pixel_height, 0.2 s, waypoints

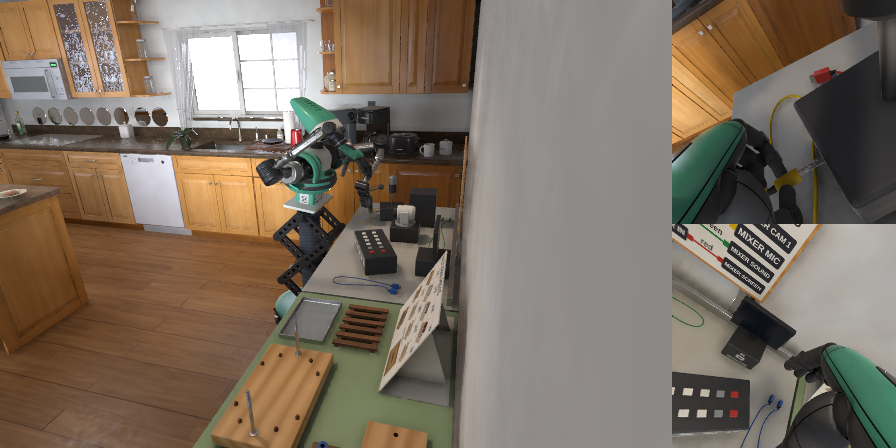R 67 480 1687, 0 100 0, 93 0 -36, 96, tips 15 -12 123, 21 106 124, 4 106 125, -13 107 122, -28 104 102. L 173 864 2248, 15 99 -2, -12 0 -99, 2, tips 19 -34 106, 18 -57 108, 7 -45 62, -10 -43 55, -22 -42 51. Base. Camera 899, -1 38 92, 100 3 0

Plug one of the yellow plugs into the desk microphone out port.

L371211035500500500498t501495498i501506497m500500500r500500500l501500500
